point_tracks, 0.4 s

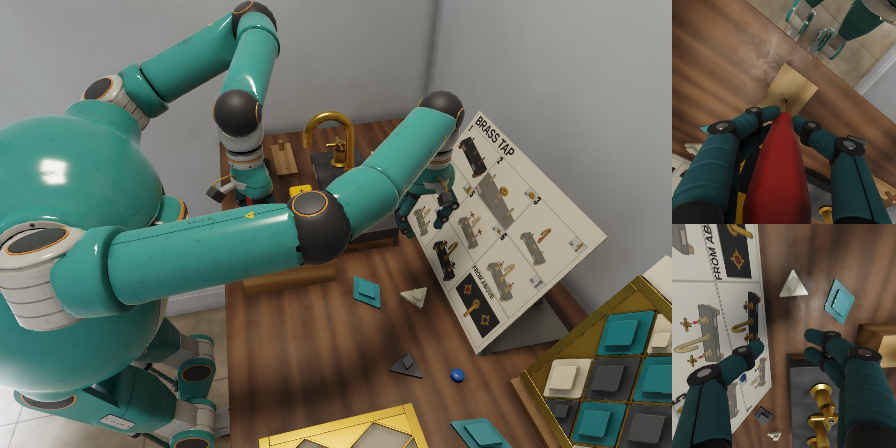R 170 2 831, 2 76 65, -97 16 -16, 44, tips 0 -31 146, 12 30 147, -12 30 147. L -148 4 817, 2 75 66, -70 -46 55, 11, tips 0 15 145, 12 -12 146, -12 -14 146. Base. Camera 692, -2 -76 -65
0: (430.0, 172.7, 0.752)
1: (437.7, 221.4, 0.836)
2: (406.7, 226.7, 0.826)
3: (0.000, -0.031, 0.146)
4: (0.012, 0.030, 0.147)
5: (-0.012, 0.030, 0.147)
10: (248.3, 173.1, 0.738)
11: (253.2, 221.3, 0.825)
12: (263.0, 228.8, 0.808)
13: (0.000, 0.015, 0.145)
14: (0.012, -0.012, 0.146)
15: (-0.012, -0.014, 0.146)
base: (0.000, 0.000, 0.000)

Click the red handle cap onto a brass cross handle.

0: (430.1, 172.6, 0.752)
1: (437.6, 221.3, 0.836)
2: (406.9, 226.6, 0.826)
10: (249.2, 176.8, 0.744)
11: (255.7, 225.8, 0.828)
12: (261.9, 230.6, 0.817)
13: (0.000, 0.002, 0.139)
14: (0.012, -0.002, 0.142)
15: (-0.012, -0.004, 0.142)
